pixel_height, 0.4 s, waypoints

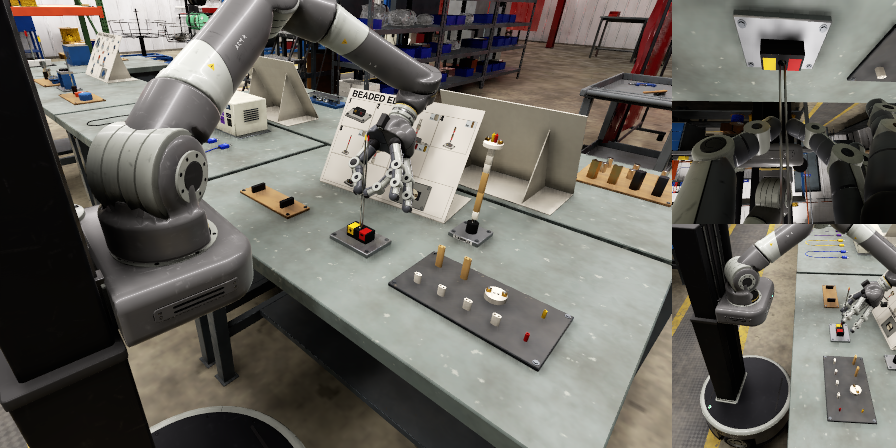R 75 365 805, -45 70 -55, 74 -6 -67, 4, tips 0 -15 175, 30 100 175, 0 12 177, -30 95 177. Camera 504, 1 50 87, 100 -2 0

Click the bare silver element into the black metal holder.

R365185144500500500496t500516492i500500500m500472485r500501499
